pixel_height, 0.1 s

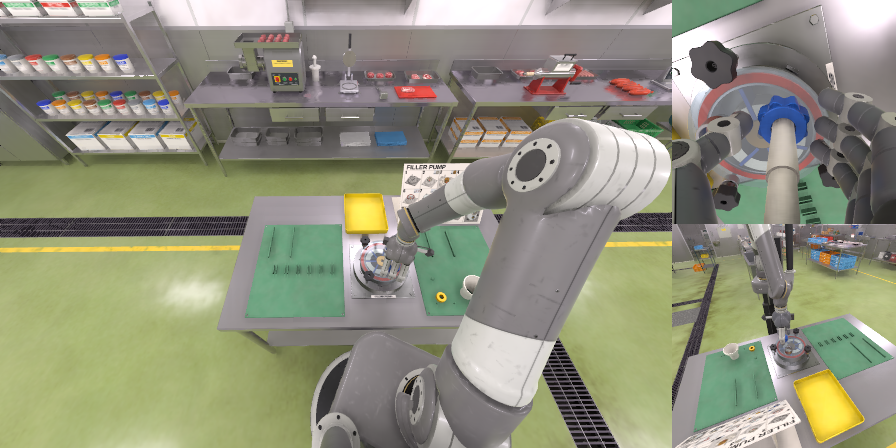R 224 783 397, 0 100 0, -35 0 -94, 63, tips 0 -44 176, 30 41 178, 0 42 178, -30 41 178. Base. Camera 910, 0 80 60, 100 0 0

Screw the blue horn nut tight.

R393263128500501500494t500504500i500496500m500496500r500495500 B500500500
